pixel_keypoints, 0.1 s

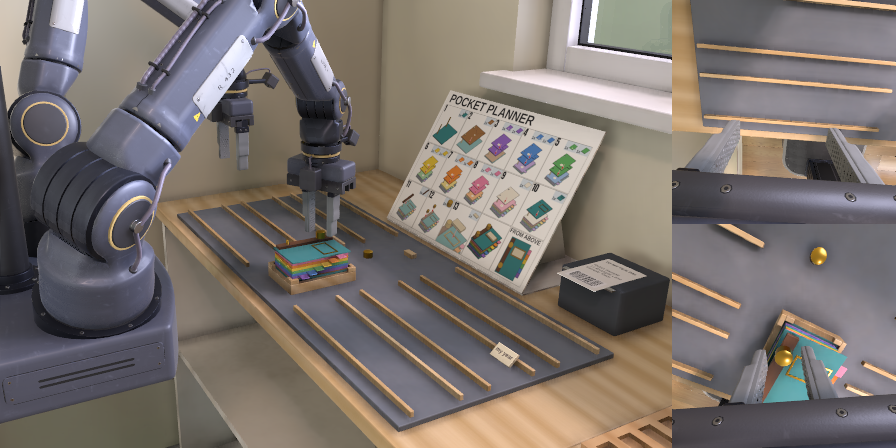R -26 4 1310, -1 94 34, 86 18 -47, 33. L -201 -129 1464, -1 94 34, 48 31 -82, 85. Base. Camera 552, 1 -94 -35

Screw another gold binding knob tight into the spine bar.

R489387498475482500502491497 L395309500407410500387391500 B500500500
